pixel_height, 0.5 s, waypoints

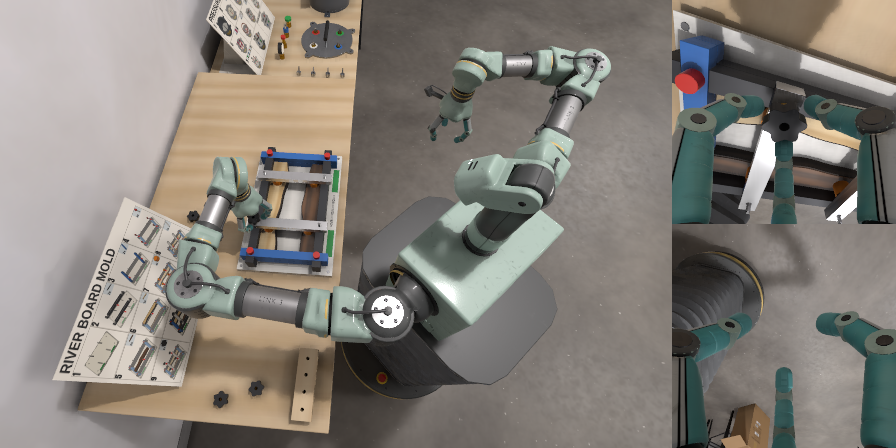R 329 832 712, 0 100 0, 91 1 40, 64, tips 0 -40 147, 35 20 147, -35 20 146. L -257 899 453, 0 100 2, -68 -1 73, 41, tips 0 29 147, 24 -14 147, -25 -14 146. Base. Camera 1002, -1 90 43, 100 1 0

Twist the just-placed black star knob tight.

R445132170500500500499t500499499i500500500m499500500 L252217102500500500485t500491500i493505500m506503500 B500500500
